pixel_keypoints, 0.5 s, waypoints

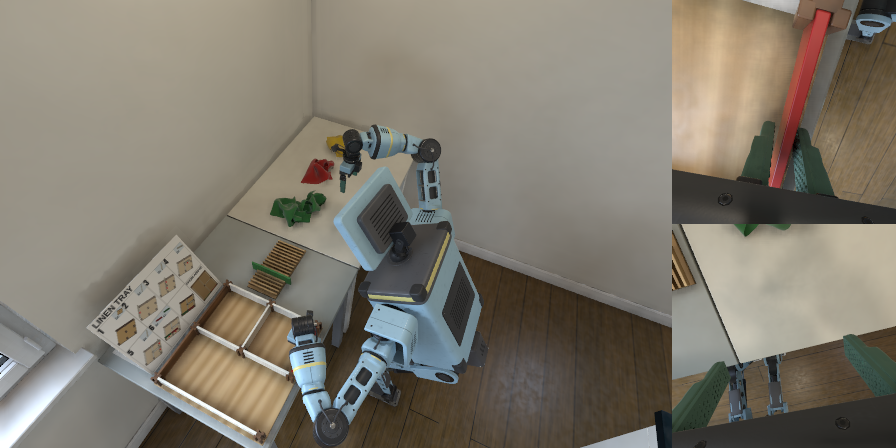R 55 -183 1551, -4 64 77, 45 -67 59, 110. L -116 474 1363, -3 64 77, 91 34 -24, 19. Base. Camera 2191, 4 -64 -77

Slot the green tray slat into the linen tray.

R514402500 L466655469472679472463672471
